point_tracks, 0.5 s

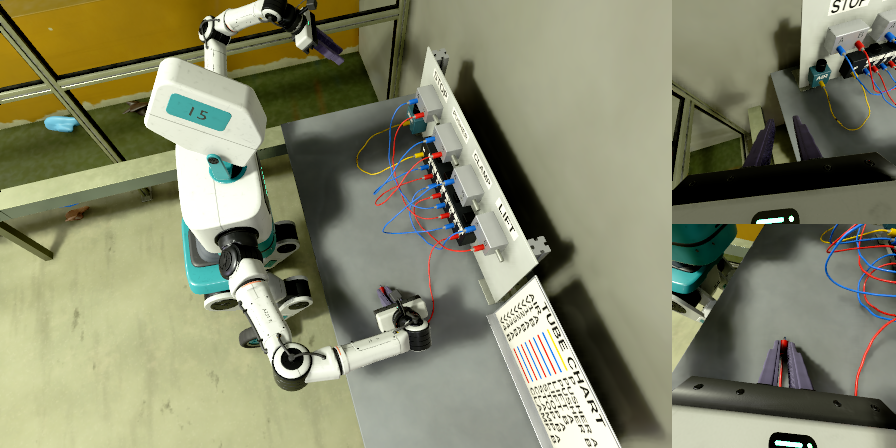R 141 201 1282, -20 -23 95, 94 -32 12, 13. L 8 -534 1390, 69 26 67, 9 89 -44, 34. Base. Camera 2109, -3 -44 -90
0: (396.9, 309.2, 1.167)
1: (377.9, 293.8, 1.280)
2: (388.6, 290.0, 1.284)
10: (309.8, 33.3, 1.309)
11: (338.3, 60.5, 1.378)
12: (336.7, 48.2, 1.402)
base: (0.000, 0.000, 0.000)

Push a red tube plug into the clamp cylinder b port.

0: (393.5, 303.7, 1.125)
1: (381.9, 285.4, 1.240)
2: (388.9, 284.5, 1.240)
10: (310.0, 33.3, 1.309)
11: (338.5, 60.5, 1.378)
12: (336.8, 48.2, 1.402)
